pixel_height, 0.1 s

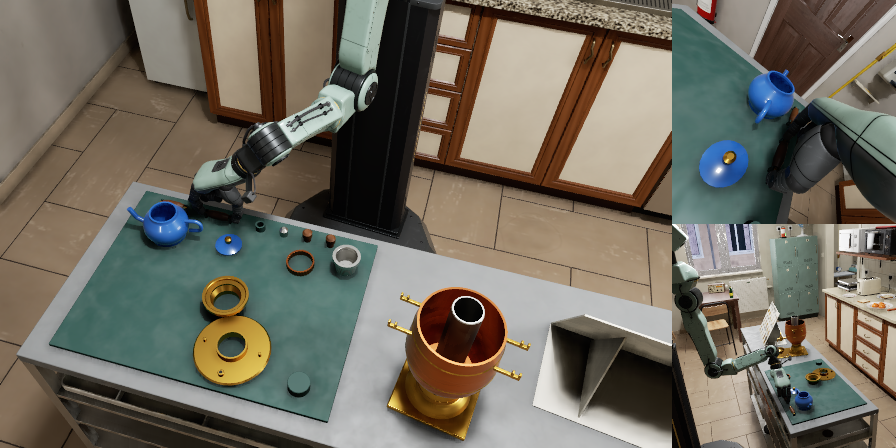R -223 1064 901, -1 100 0, -97 -1 26, 39, tips 20 16 149, 20 95 150, 8 52 79, -14 49 71. Base. Camera 1093, 3 77 64, 100 -4 0

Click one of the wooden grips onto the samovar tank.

R217211031500500500485t501513499i501488499m500501497r500501497 B500500500
